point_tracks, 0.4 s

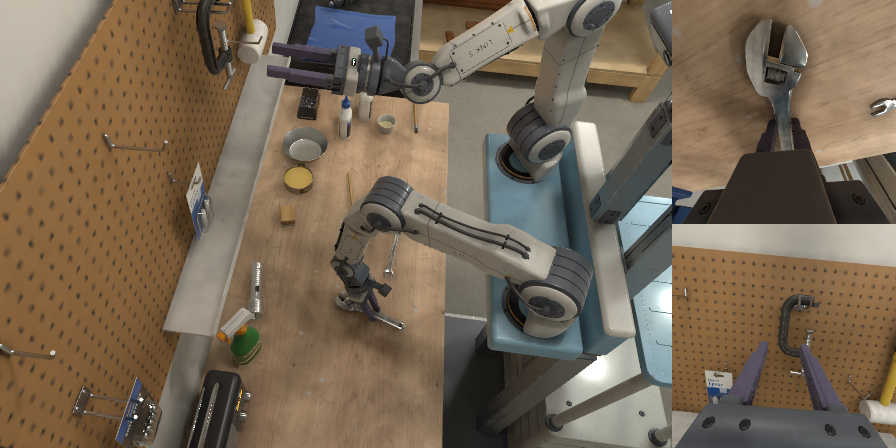R -99 -275 871, -99 -14 -5, 9 -83 54, 46. L 104 244 1429, 32 65 70, 43 -75 50, 21. Camera 1341, 2 -55 -84
0: (346.6, 69.9, 0.876)
1: (272.7, 72.4, 0.853)
2: (278.8, 46.1, 0.889)
10: (360.6, 287.3, 1.345)
11: (375.9, 305.6, 1.439)
12: (370.0, 318.0, 1.418)

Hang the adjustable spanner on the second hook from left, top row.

0: (346.6, 70.0, 0.876)
1: (272.7, 72.5, 0.853)
2: (278.8, 46.2, 0.889)
10: (358.4, 282.9, 1.298)
11: (374.2, 299.4, 1.394)
12: (371.6, 309.9, 1.379)
